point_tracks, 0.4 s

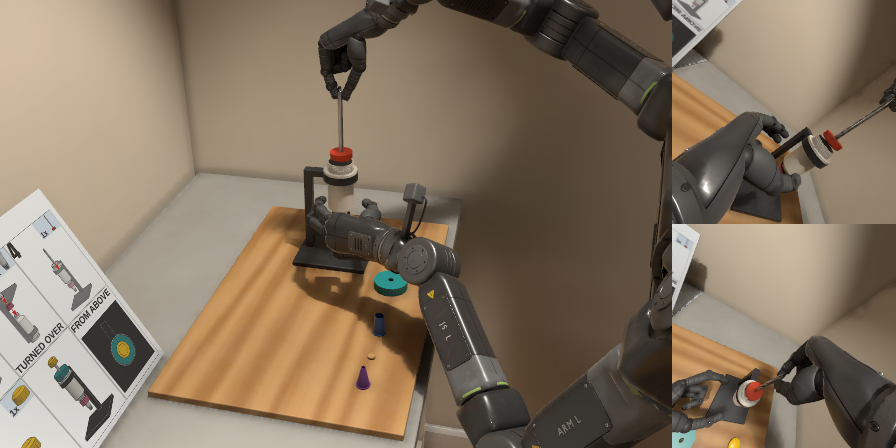R 8 -213 1146, -4 87 50, -92 -23 33, 0, tips 15 38 124, 16 55 125, 7 45 63, -10 43 56, -22 42 51. L 14 -31 1181, -7 -41 91, 100 -5 6, 58, tips 15 -11 124, 24 -83 125, 6 -83 125, -10 -40 66, -21 -39 60. Base. Camera 700, -1 -87 -49
0: (343.3, 15.0, 1.086)
1: (345.4, 91.5, 1.143)
2: (334.0, 89.4, 1.150)
3: (0.015, 0.038, 0.124)
4: (0.016, 0.055, 0.125)
5: (0.007, 0.045, 0.063)
6: (-0.010, 0.043, 0.056)
7: (-0.022, 0.042, 0.051)
10: (350.3, 235.5, 1.072)
11: (367.0, 203.2, 1.183)
12: (320.2, 205.4, 1.179)
13: (0.015, -0.011, 0.124)
14: (0.024, -0.083, 0.125)
15: (0.006, -0.083, 0.125)
16: (-0.010, -0.040, 0.066)
17: (-0.021, -0.039, 0.060)
base: (0.000, 0.000, 0.000)

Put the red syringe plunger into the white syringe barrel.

0: (343.2, 19.2, 1.090)
1: (345.7, 95.3, 1.146)
2: (334.0, 93.1, 1.153)
3: (0.018, 0.055, 0.118)
4: (0.019, 0.039, 0.119)
6: (-0.011, 0.043, 0.055)
7: (-0.021, 0.041, 0.051)
10: (350.2, 235.5, 1.072)
11: (366.8, 203.2, 1.183)
12: (320.2, 205.4, 1.179)
16: (-0.010, -0.040, 0.067)
